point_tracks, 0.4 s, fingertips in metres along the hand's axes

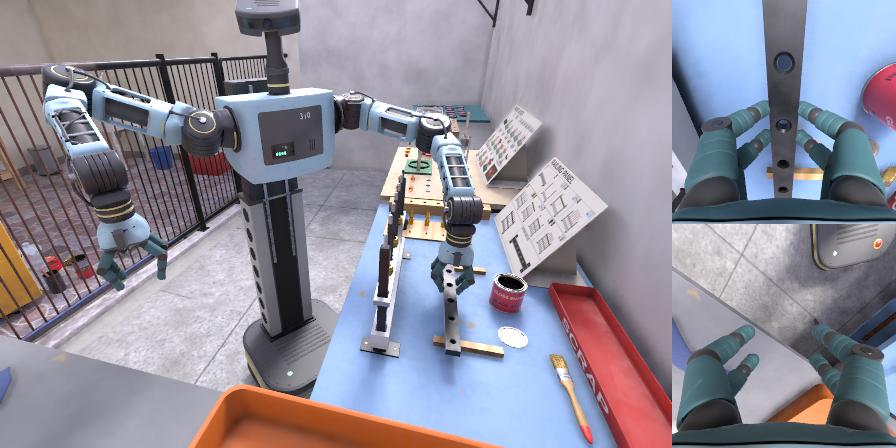R -403 103 672, 3 88 47, 91 -22 35, 59, tips 19 -38 131, 19 37 131, -19 37 131, -19 -37 131. L 304 161 867, 2 88 47, 97 11 -24, 23, tips 19 19 130, 19 -20 131, -19 -20 131, -19 19 130. Base. Camera 618, -3 -88 -47
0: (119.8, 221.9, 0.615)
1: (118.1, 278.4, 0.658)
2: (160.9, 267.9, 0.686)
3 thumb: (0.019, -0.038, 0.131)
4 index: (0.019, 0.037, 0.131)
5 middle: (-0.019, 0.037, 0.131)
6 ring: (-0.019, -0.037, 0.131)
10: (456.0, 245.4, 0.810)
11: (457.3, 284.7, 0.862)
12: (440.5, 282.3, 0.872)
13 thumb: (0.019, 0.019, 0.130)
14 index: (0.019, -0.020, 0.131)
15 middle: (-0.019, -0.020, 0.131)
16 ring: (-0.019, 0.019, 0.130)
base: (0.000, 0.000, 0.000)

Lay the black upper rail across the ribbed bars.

0: (119.8, 221.9, 0.615)
1: (118.0, 278.5, 0.658)
2: (160.9, 267.9, 0.686)
4 index: (0.019, 0.038, 0.131)
5 middle: (-0.019, 0.038, 0.131)
6 ring: (-0.019, -0.038, 0.131)
10: (456.9, 242.1, 0.805)
11: (455.1, 281.5, 0.858)
12: (444.0, 279.9, 0.865)
13 thumb: (0.019, -0.012, 0.113)
14 index: (0.019, 0.026, 0.098)
15 middle: (-0.019, 0.024, 0.098)
16 ring: (-0.019, -0.026, 0.099)
